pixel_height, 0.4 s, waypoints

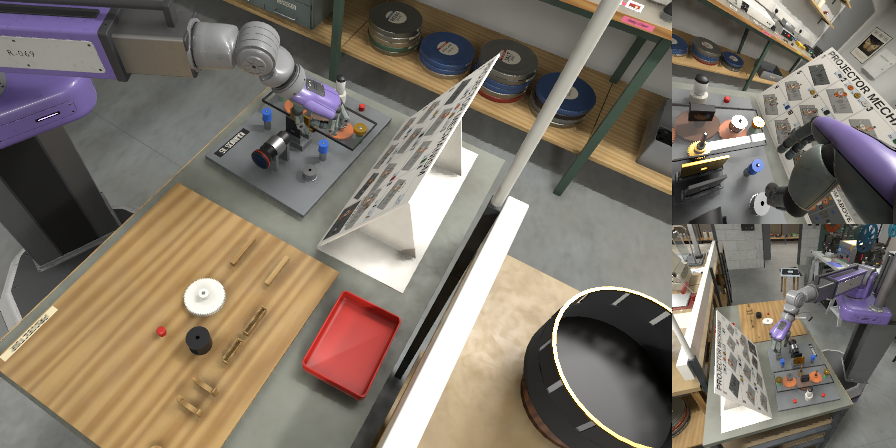R 13 712 711, 0 100 0, 99 0 13, 43, tips 15 19 122, 23 76 123, 7 76 123, -9 31 78, -18 32 70. Base. Camera 842, 5 83 56, 100 -6 0

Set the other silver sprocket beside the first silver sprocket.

R338100129500495500501t500500500i500500500m500500500r500500499l500500500 B500500500
